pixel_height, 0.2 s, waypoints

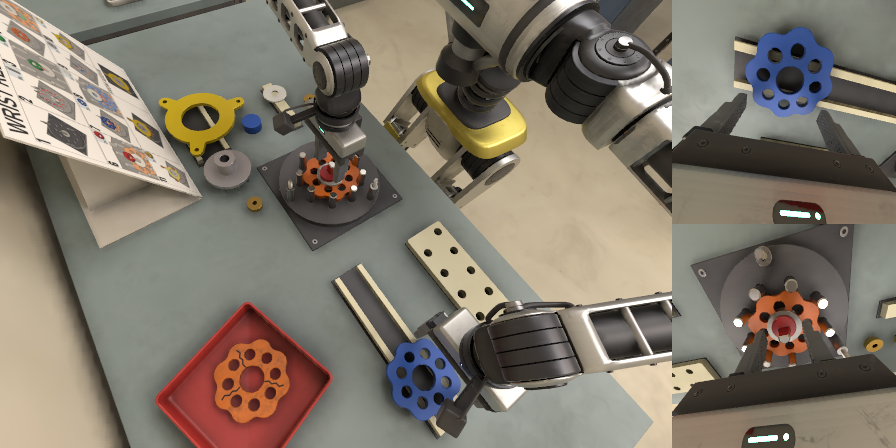R 30 498 378, 0 100 0, -56 0 83, 50. L 209 516 35, 0 100 0, -57 0 82, 98. Base. Camera 566, 7 89 45, 100 -8 0

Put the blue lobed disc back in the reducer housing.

R319130115500500500515 L440363030500499500500 B500500500
